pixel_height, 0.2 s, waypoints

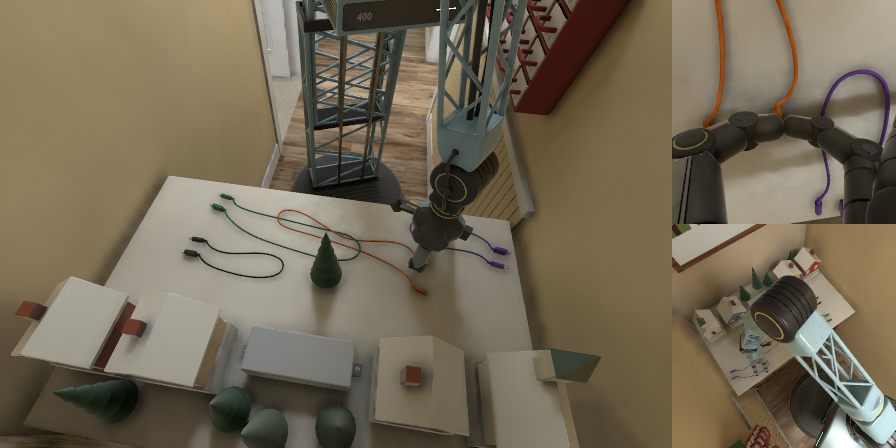R 219 657 348, 0 100 0, 48 0 88, 0, tips 0 -12 157, 30 118 163, 0 8 160, -30 122 159. Base. Camera 676, 2 84 54, 100 -2 0

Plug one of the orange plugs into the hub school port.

R420252017500500500500t500500501i500504496m500499500r500500500 B500500500
